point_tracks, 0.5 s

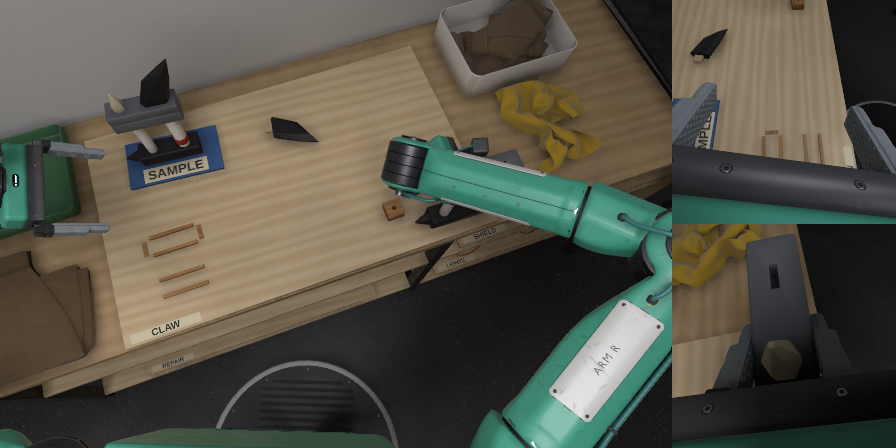R 262 -92 860, 72 0 69, 30 90 -32, 44. L -369 -52 712, 76 0 65, 17 96 -21, 110. Base. Camera 1002, 0 -33 -94
0: (438.6, 168.1, 0.778)
1: (468.5, 159.0, 0.871)
2: (481.9, 188.5, 0.850)
10: (0.7, 184.9, 0.634)
11: (99.2, 229.9, 0.698)
12: (93.6, 150.3, 0.725)
base: (0.000, 0.000, 0.000)

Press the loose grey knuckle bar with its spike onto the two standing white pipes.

0: (438.2, 170.2, 0.784)
1: (468.9, 163.1, 0.875)
2: (480.1, 187.9, 0.858)
10: (0.8, 184.9, 0.634)
11: (99.3, 230.0, 0.698)
12: (93.7, 150.3, 0.725)
